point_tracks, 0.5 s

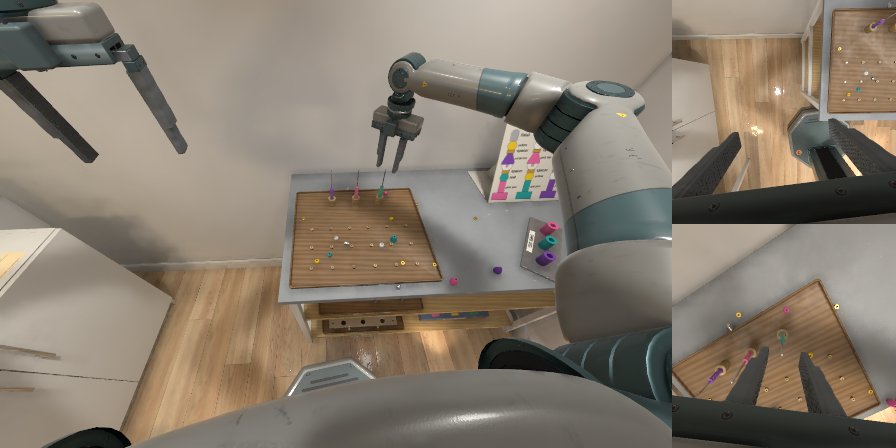R 166 -190 725, 0 62 78, 81 46 -36, 45. L -327 -123 363, 0 62 79, 98 -14 11, 128. Base. Camera 1458, 0 -62 -79
0: (394.2, 129.0, 0.631)
1: (377.7, 160.8, 0.737)
2: (395.5, 168.0, 0.713)
10: (61.9, 58.6, 0.268)
11: (181.4, 142.6, 0.371)
12: (82.1, 152.0, 0.354)
base: (0.000, 0.000, 0.000)

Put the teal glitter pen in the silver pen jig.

0: (388.2, 153.2, 0.696)
1: (374.0, 178.9, 0.802)
2: (390.1, 186.2, 0.779)
10: (61.8, 58.3, 0.268)
11: (181.3, 142.4, 0.371)
12: (82.0, 151.8, 0.354)
